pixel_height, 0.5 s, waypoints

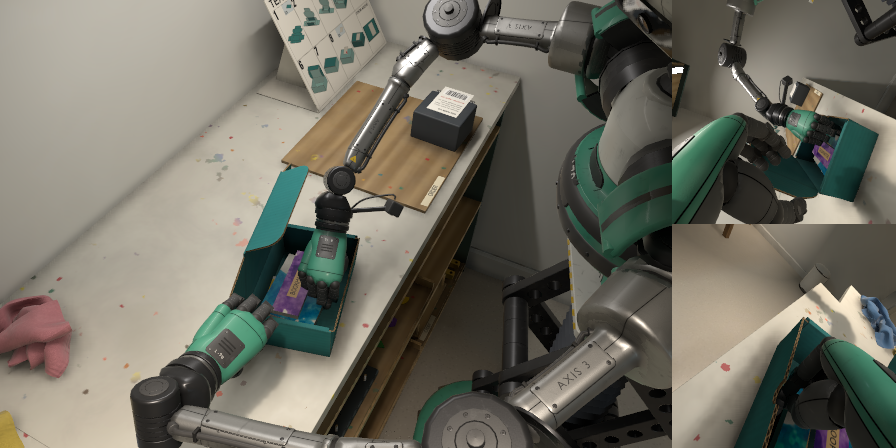R 13 878 701, -1 100 -7, -22 -7 -97, 0, tips 9 57 118, 20 36 118, 6 46 63, -10 43 56, -22 42 51. L -108 721 504, -9 78 61, -67 41 -62, 44, tips 15 -18 125, 21 -76 125, 5 -77 125, -12 -77 121, -28 -79 109. Base. Camera 906, 2 70 72, 100 -2 0

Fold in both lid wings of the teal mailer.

R335286071500500501501t511524485i504483488m500498499r500500500l500500500 L244340186500500500501t500500500i500500500m500500500r500500500l500500500 B500500500
